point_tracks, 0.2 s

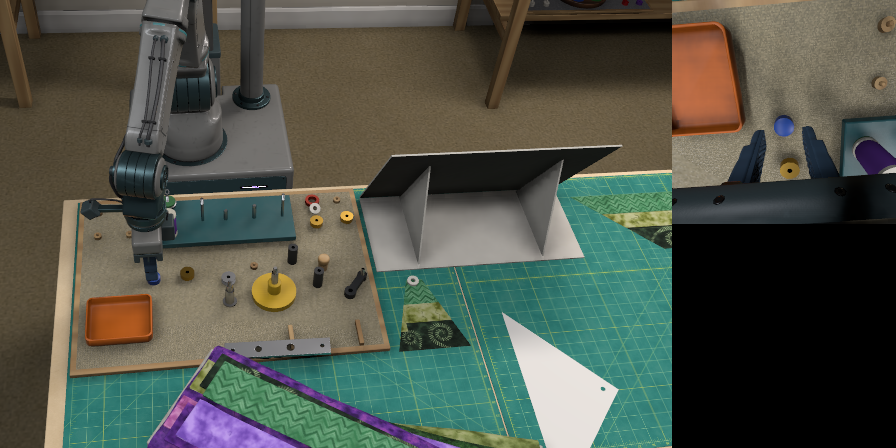R -325 71 1466, -9 66 74, -17 -74 65, 37. Base. Camera 1223, 9 -66 -74
0: (144.9, 217.5, 1.377)
1: (150.8, 275.7, 1.447)
2: (150.0, 250.7, 1.484)
base: (0.000, 0.000, 0.000)

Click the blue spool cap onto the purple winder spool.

0: (146.1, 222.2, 1.386)
1: (151.9, 279.7, 1.457)
2: (151.1, 254.8, 1.493)
